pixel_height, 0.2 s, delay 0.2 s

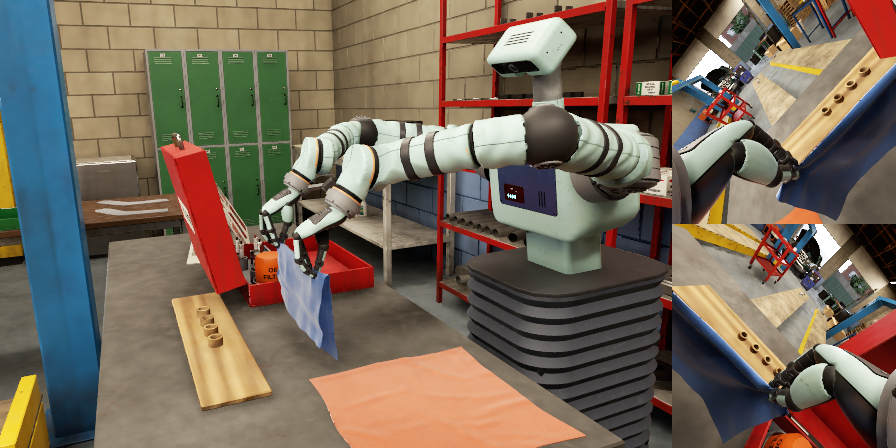R -134 283 1086, -2 100 -1, -93 -3 -37, 0, tips 13 31 105, 20 41 105, 4 40 105. L -52 283 882, -3 100 -1, 93 3 37, 0, tips 13 -30 105, 18 -40 105, 3 -39 105. Base. Camera 448, -1 22 97, 100 3 0

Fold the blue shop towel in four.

R291246151498500507500t500512496i497492497m500497498 L328275151497500505501t501487495i499506497m500503499
